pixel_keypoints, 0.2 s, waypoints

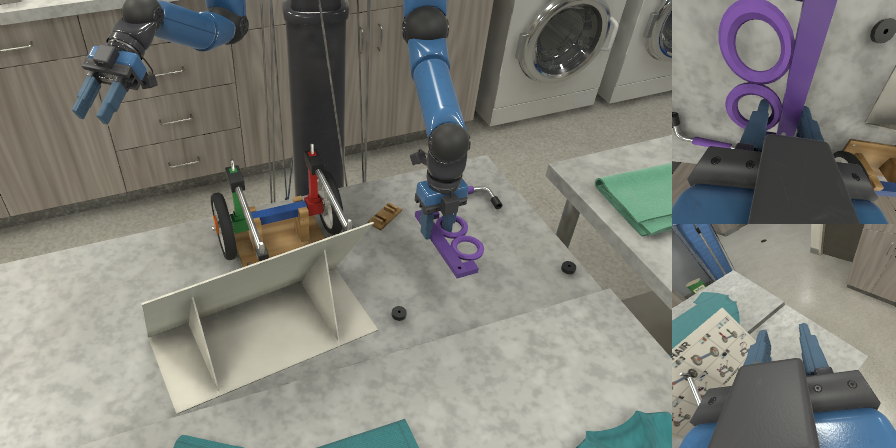R -434 -200 1169, -30 89 -34, -94 -23 24, 40. L 213 10 1391, 0 73 68, -94 23 -25, 40. Base. Camera 1062, 0 -73 -68

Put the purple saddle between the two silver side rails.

R285251499 L605440499588509500609502498 B500500500
